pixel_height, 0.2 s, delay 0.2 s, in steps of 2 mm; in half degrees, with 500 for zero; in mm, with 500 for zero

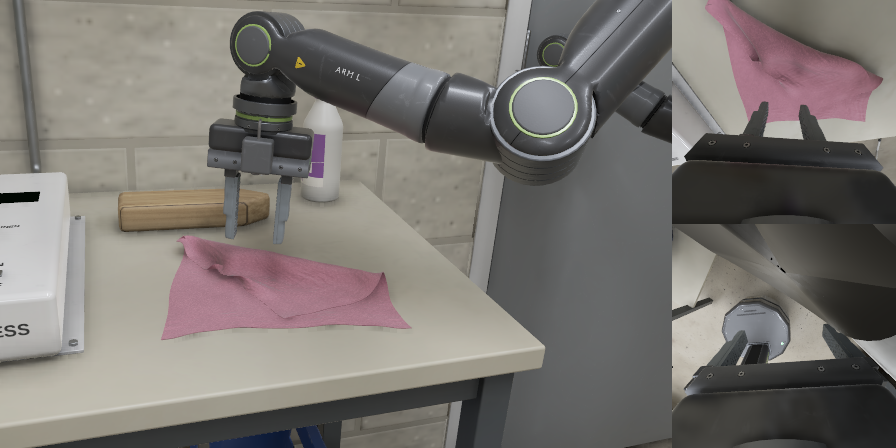R 419 352 1281, 0 100 0, 45 0 90, 110. L -76 301 732, -5 100 -6, 100 5 -3, 44. Camera 1207, 2 37 93, 100 -6 0

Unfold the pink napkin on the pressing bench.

R539161427500500500500 L285244454506517493500
